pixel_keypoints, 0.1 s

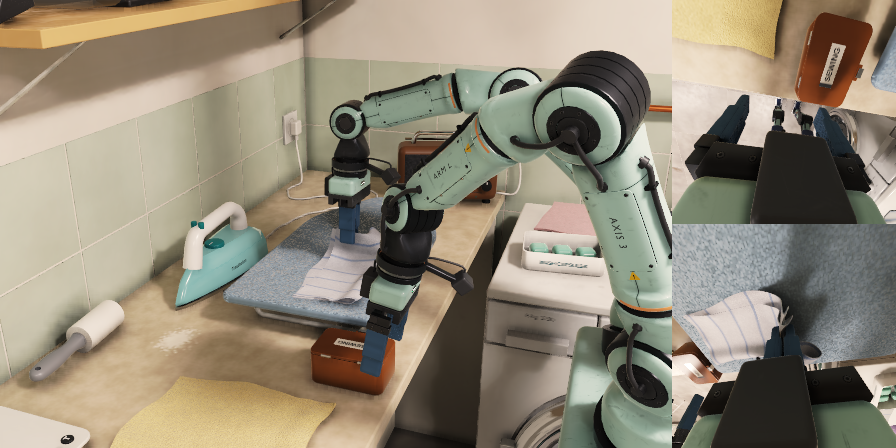R 25 22 1385, -1 95 32, 39 -30 87, 7. L 68 179 1046, -15 90 42, 37 -34 87, 94. Camera 654, -1 -93 -37

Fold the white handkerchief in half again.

R513426499510518501515513497 L561575500
